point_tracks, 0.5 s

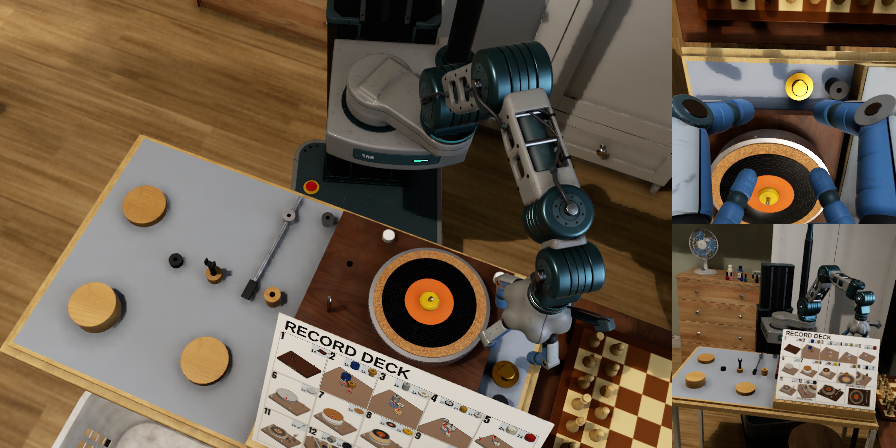R 306 176 1156, -2 44 90, -91 36 -20, 82, tips 0 -50 158, 50 0 158, 0 50 158, -53 0 158. Base. Camera 2053, 1 -45 -89
0: (538.2, 304.3, 1.048)
1: (543.5, 316.6, 1.166)
2: (491.3, 340.0, 1.146)
3: (0.000, -0.050, 0.158)
4: (0.050, 0.000, 0.158)
5: (0.000, 0.050, 0.158)
6: (-0.053, 0.000, 0.158)
base: (0.000, 0.000, 0.000)

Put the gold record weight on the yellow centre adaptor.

0: (532.5, 340.1, 1.108)
1: (529.8, 353.4, 1.221)
2: (498.8, 367.0, 1.210)
3: (0.000, -0.032, 0.158)
4: (0.033, 0.000, 0.158)
5: (0.000, 0.029, 0.158)
6: (-0.030, 0.000, 0.158)
